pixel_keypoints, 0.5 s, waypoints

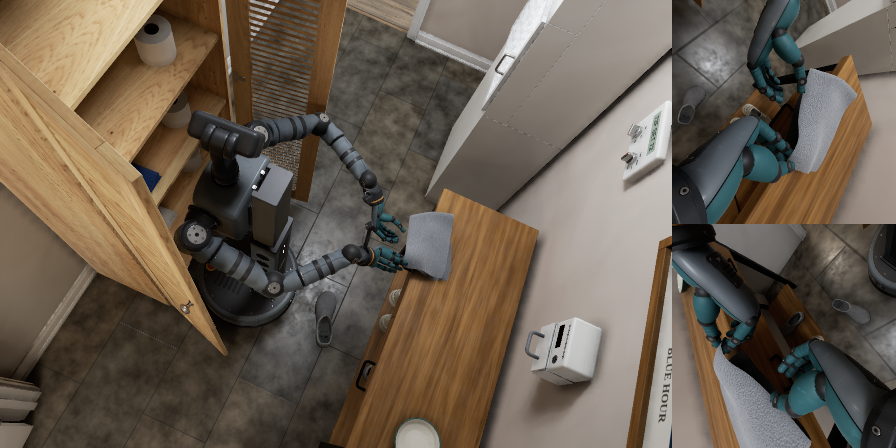R 219 37 1752, 84 53 6, -50 74 45, 31, tips 15 24 125, 21 70 125, 4 70 125, -12 71 121, -28 72 109. L 223 124 1667, 92 35 16, 9 22 -97, 2, tips 15 -35 126, 22 -53 126, 4 -52 127, -13 -48 123, -28 -49 109. Camera 2402, 13 -37 -92

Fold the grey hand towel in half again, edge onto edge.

R534495507565519500559531499t500504499i500498500m500499500r500498500l500499500 L535536493567555497566554491t502479493i498513495m500506497r500500499l500500500
